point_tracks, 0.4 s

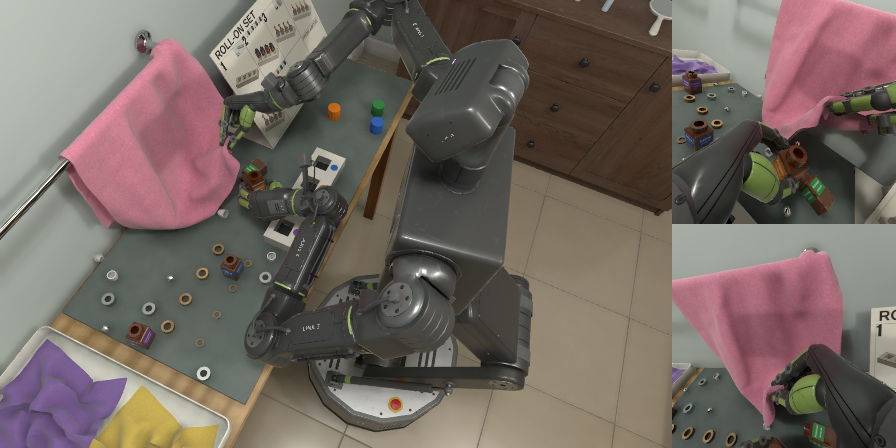R -240 -183 1047, -44 85 30, -83 -51 23, 0, tips 16 36 126, 25 50 126, 6 48 125, -10 43 56, -22 42 51. L -189 -90 1114, -40 -39 83, 89 -37 26, 32, tips 14 -21 124, 24 -69 126, 7 -68 125, -10 -43 56, -22 -41 51. Base. Camera 1836, 6 -49 -87
0: (247.1, 89.4, 1.011)
1: (229.8, 142.2, 1.045)
2: (222.8, 137.9, 1.049)
3: (0.016, 0.036, 0.126)
4: (0.025, 0.050, 0.126)
5: (0.006, 0.048, 0.125)
6: (-0.010, 0.043, 0.056)
7: (-0.022, 0.042, 0.051)
10: (269.0, 202.8, 1.015)
11: (264.9, 180.8, 1.121)
12: (244.1, 188.5, 1.108)
13: (0.014, -0.021, 0.124)
14: (0.024, -0.069, 0.126)
15: (0.007, -0.068, 0.125)
16: (-0.010, -0.043, 0.056)
17: (-0.022, -0.041, 0.051)
base: (0.000, 0.000, 0.000)

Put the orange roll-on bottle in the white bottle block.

0: (247.1, 89.3, 1.011)
1: (229.8, 142.0, 1.045)
2: (222.8, 137.8, 1.049)
3: (0.021, 0.082, 0.099)
4: (0.016, 0.027, 0.113)
5: (0.004, 0.028, 0.112)
7: (-0.021, 0.042, 0.051)
10: (271.2, 200.7, 1.019)
11: (275.0, 179.3, 1.126)
12: (259.4, 181.6, 1.121)
13: (0.020, -0.063, 0.107)
14: (0.021, -0.046, 0.118)
15: (0.005, -0.045, 0.115)
16: (-0.011, -0.042, 0.056)
17: (-0.021, -0.041, 0.052)
